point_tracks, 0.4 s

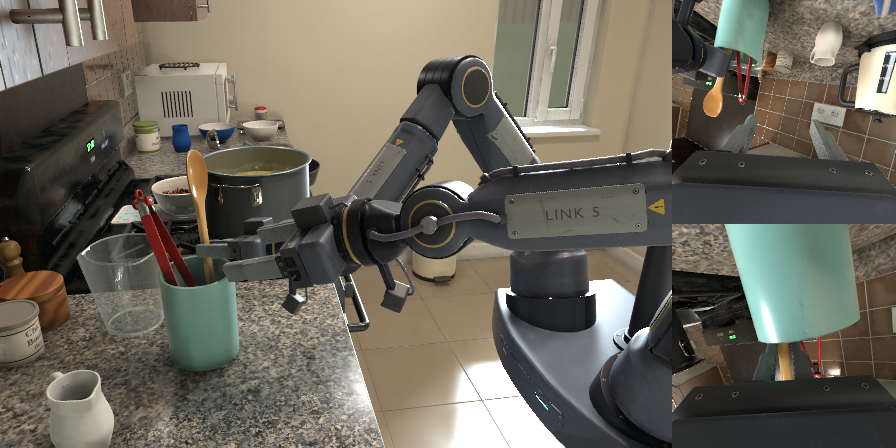R -202 39 870, -92 3 39, -37 20 -91, 19. L -93 32 616, -87 17 46, -34 47 -81, 70. Camera 539, 0 -93 -38
0: (274.4, 246.6, 0.824)
1: (215.4, 244.8, 0.888)
2: (201.2, 250.6, 0.852)
10: (345.8, 234.4, 0.561)
11: (232.9, 272.8, 0.580)
12: (270.0, 231.7, 0.653)

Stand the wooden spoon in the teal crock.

0: (274.4, 246.6, 0.824)
1: (220.8, 242.6, 0.902)
2: (195.2, 253.0, 0.838)
10: (345.9, 234.4, 0.561)
11: (233.0, 272.8, 0.580)
12: (270.1, 231.7, 0.653)
